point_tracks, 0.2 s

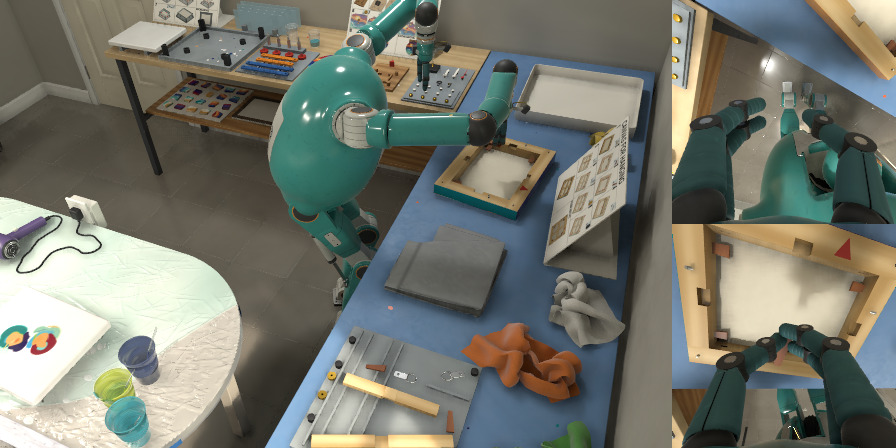R 530 -272 1878, 10 79 61, -31 60 -73, 0, tips 0 -5 145, 12 3 145, -12 11 147. L 299 -483 1965, 7 74 67, -1 68 -74, 40, tips 0 29 146, 12 -28 147, -12 -28 147. Base. Camera 2027, -7 -74 -67
0: (501.4, 105.3, 1.806)
1: (498.9, 137.6, 1.886)
2: (498.2, 140.6, 1.871)
3: (0.000, -0.005, 0.145)
4: (0.012, 0.003, 0.145)
5: (-0.012, 0.011, 0.147)
10: (424.4, 47.4, 1.884)
11: (424.1, 85.1, 1.943)
12: (422.4, 76.4, 1.987)
13: (0.000, 0.029, 0.146)
14: (0.012, -0.028, 0.147)
15: (-0.012, -0.028, 0.147)
base: (0.000, 0.000, 0.000)

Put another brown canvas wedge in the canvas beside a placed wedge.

0: (500.1, 101.4, 1.846)
1: (499.8, 134.3, 1.919)
2: (497.7, 136.9, 1.906)
3: (0.000, 0.002, 0.141)
4: (0.012, -0.001, 0.143)
5: (-0.012, 0.004, 0.144)
10: (424.4, 47.4, 1.884)
11: (424.1, 85.1, 1.943)
12: (422.4, 76.3, 1.987)
